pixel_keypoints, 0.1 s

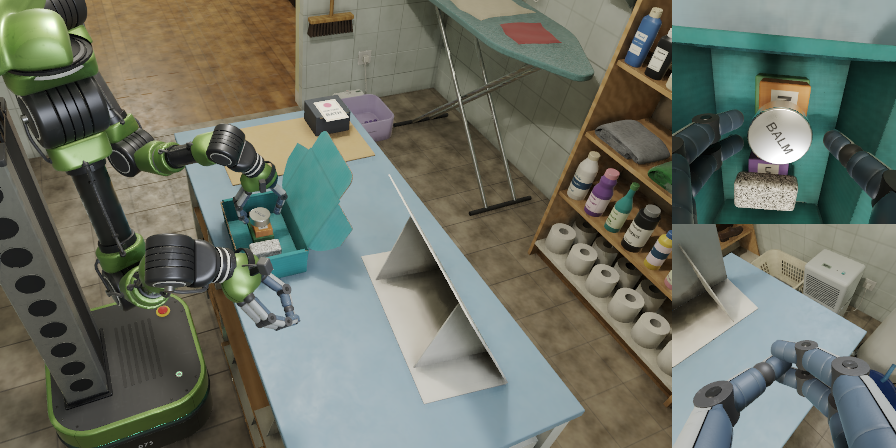R -81 167 952, 67 69 27, -37 63 -69, 0, tips 0 -2 144, 12 -2 143, -12 -2 143. L -192 -29 1396, -5 72 69, 94 -19 27, 66, tips 0 42 145, 12 -41 146, -12 -42 146. Base. Camera 1025, 6 -72 -69

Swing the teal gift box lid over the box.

R404573500455635500451647500t500521486i500489494m500487493 L419412482439464484403473482t500500500i500499500m500500500 B500500500
